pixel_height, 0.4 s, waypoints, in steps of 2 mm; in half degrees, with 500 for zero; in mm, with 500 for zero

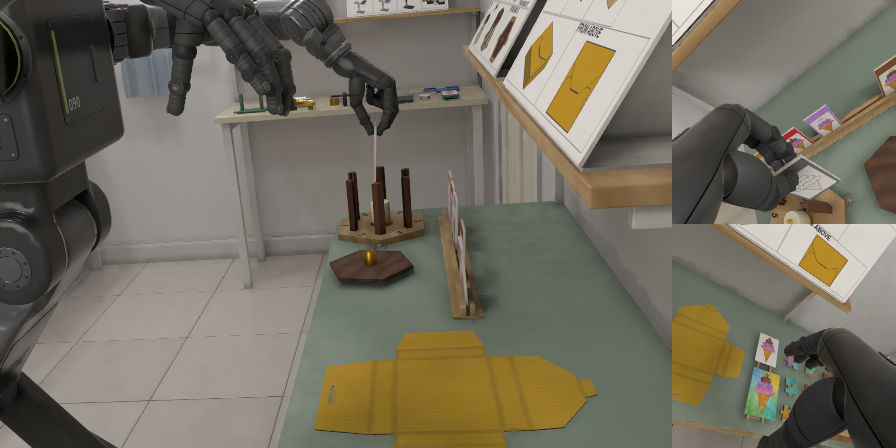R -111 96 699, 0 100 0, 94 0 -33, 96, tips 15 -12 123, 21 106 124, 4 106 125, -13 107 122, -28 104 102. L 49 247 1286, 0 100 0, -100 0 9, 0, tips 15 -39 123, 23 -54 125, 6 -53 125, -10 -43 56, -22 -42 51. Camera 1259, -3 31 95, 100 9 0

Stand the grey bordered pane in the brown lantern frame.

R227100581 L344119505500500501500t501486494i499507497m500508496r500500500l500500500
